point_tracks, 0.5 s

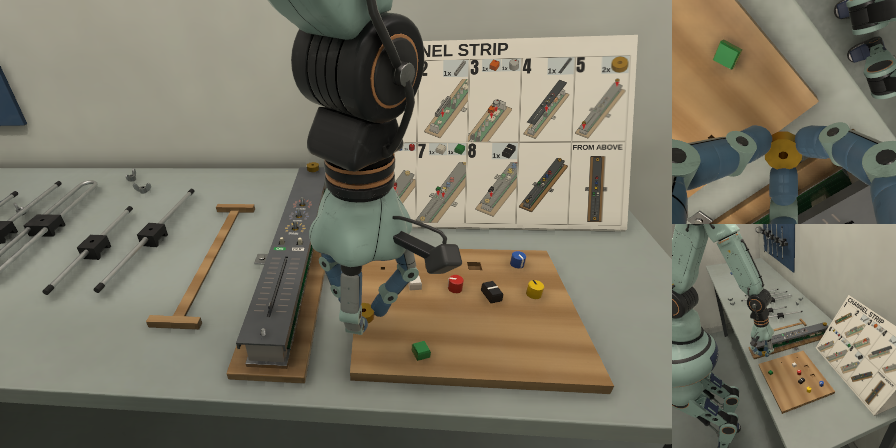R 28 90 460, 5 83 56, -97 18 -18, 17, tips 0 -17 146, 14 8 146, -14 8 147. Base. Camera 404, -5 -83 -56
0: (359.5, 212.4, 0.393)
1: (378.1, 303.5, 0.463)
2: (344.8, 311.0, 0.457)
3: (0.000, -0.017, 0.146)
4: (0.014, 0.008, 0.146)
5: (-0.014, 0.008, 0.147)
base: (0.000, 0.000, 0.000)

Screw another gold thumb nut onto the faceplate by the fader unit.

0: (268.1, 215.5, 0.391)
1: (293.3, 308.1, 0.460)
2: (272.5, 312.6, 0.456)
3: (0.000, -0.009, 0.143)
4: (0.005, 0.002, 0.141)
5: (-0.004, 0.003, 0.142)
